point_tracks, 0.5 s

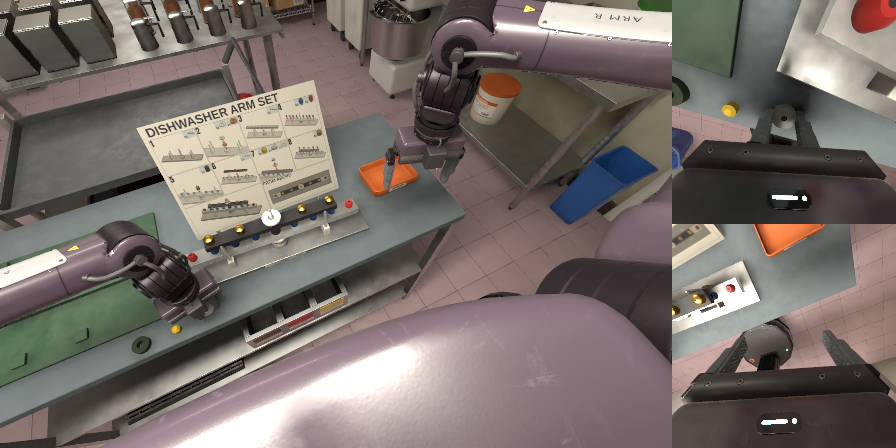R 164 -92 594, 0 54 84, 99 -12 7, 110. L -299 197 669, 0 53 85, 77 -54 34, 31. Base. Camera 1477, 0 -53 -85
0: (431.1, 131.6, 0.493)
1: (383.9, 181.9, 0.589)
2: (445.2, 175.2, 0.599)
10: (182.7, 290.5, 0.567)
11: (215.9, 300.9, 0.677)
12: (195.6, 315.1, 0.660)
base: (0.000, 0.000, 0.000)

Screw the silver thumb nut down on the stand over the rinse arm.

10: (179.5, 287.8, 0.554)
11: (207.6, 302.7, 0.659)
12: (199.6, 308.7, 0.652)
